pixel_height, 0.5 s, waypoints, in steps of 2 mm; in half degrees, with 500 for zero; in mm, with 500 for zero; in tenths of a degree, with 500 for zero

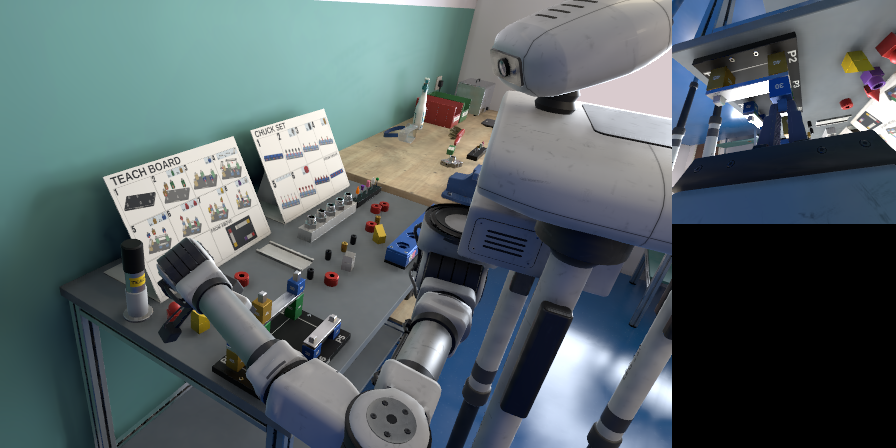R -110 582 669, 26 85 46, -87 0 50, 11. Base. Camera 1579, 6 47 88, 99 -12 0

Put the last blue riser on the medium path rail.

R237326496499500500535 B500500500
